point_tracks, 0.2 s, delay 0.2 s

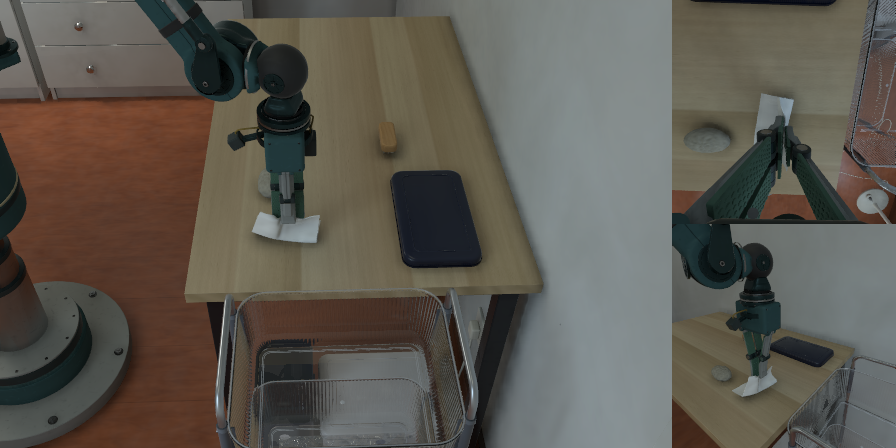R -90 -23 1294, -1 72 69, 5 69 -72, 2. Camera 940, 1 -73 -68
0: (284.9, 160.9, 1.211)
1: (287.2, 206.9, 1.302)
2: (287.2, 214.8, 1.286)

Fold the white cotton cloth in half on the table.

0: (285.3, 186.9, 1.190)
1: (287.8, 232.6, 1.279)
2: (287.8, 240.1, 1.265)
